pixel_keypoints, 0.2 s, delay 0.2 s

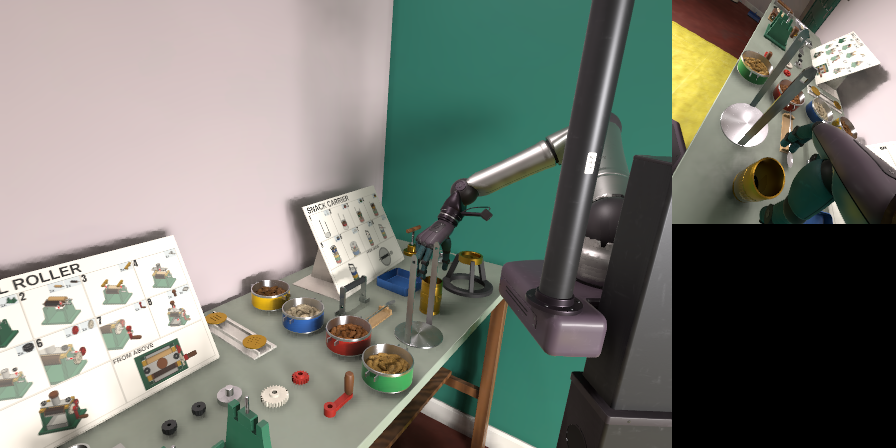R 270 128 1149, -2 95 30, -83 15 -54, 81, tips 15 -1 124, 24 95 126, 6 95 125, -10 41 66, -21 39 59. Base. Camera 582, 2 -95 -30

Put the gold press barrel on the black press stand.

R600528510609581511581595507t500499500i500501500m500501500r500500500l500500500 B500500500
